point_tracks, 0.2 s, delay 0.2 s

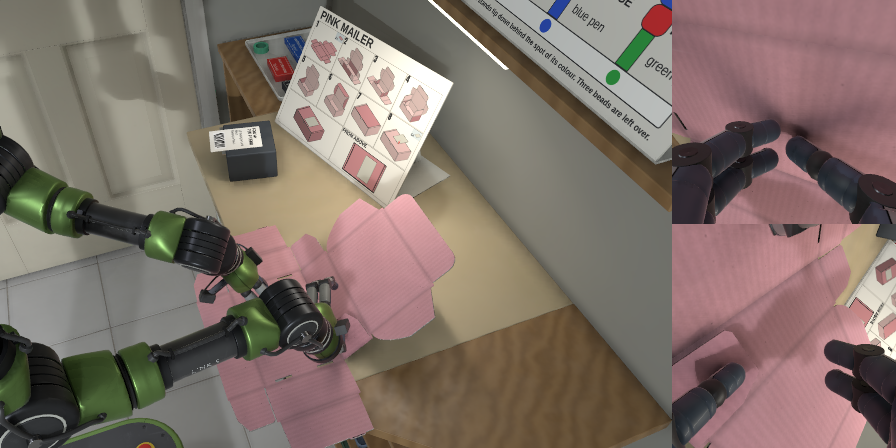R -4 146 1121, 17 -20 96, -31 -94 -14, 55, tips 0 -36 146, 12 36 146, -12 36 146. L -107 156 1176, 54 68 50, -27 -42 87, 4, tips 0 10 145, 12 -11 147, -12 -11 147. Base. Camera 961, 1 -71 -70
0: (318.9, 332.3, 1.006)
1: (339.1, 327.0, 1.127)
2: (325.8, 287.0, 1.116)
3: (0.000, -0.036, 0.146)
4: (0.012, 0.036, 0.146)
5: (-0.012, 0.036, 0.146)
10: (235.9, 266.2, 1.116)
11: (275.2, 305.2, 1.186)
12: (277.7, 312.2, 1.165)
13: (0.000, 0.010, 0.145)
14: (0.012, -0.011, 0.147)
15: (-0.012, -0.011, 0.147)
base: (0.000, 0.000, 0.000)

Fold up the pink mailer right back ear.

0: (320.5, 332.2, 1.008)
1: (340.5, 327.2, 1.129)
2: (327.1, 286.7, 1.119)
3: (0.000, -0.037, 0.146)
4: (0.012, 0.036, 0.147)
5: (-0.012, 0.036, 0.147)
10: (235.9, 269.5, 1.125)
11: (272.7, 304.6, 1.207)
12: (278.2, 319.3, 1.163)
13: (0.000, 0.037, 0.152)
14: (0.012, -0.012, 0.147)
